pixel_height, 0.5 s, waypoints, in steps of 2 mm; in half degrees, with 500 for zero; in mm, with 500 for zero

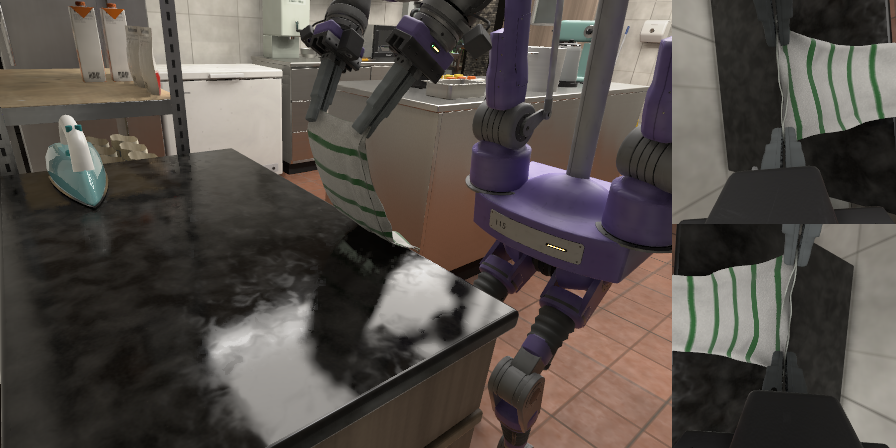R -26 124 675, -26 83 -50, -69 -52 -50, 3. L 44 118 579, -56 83 -8, 70 52 50, 3. Camera 1140, 2 42 91, 100 -4 0

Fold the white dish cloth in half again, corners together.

R298129498497500503501 L345144500498500503501
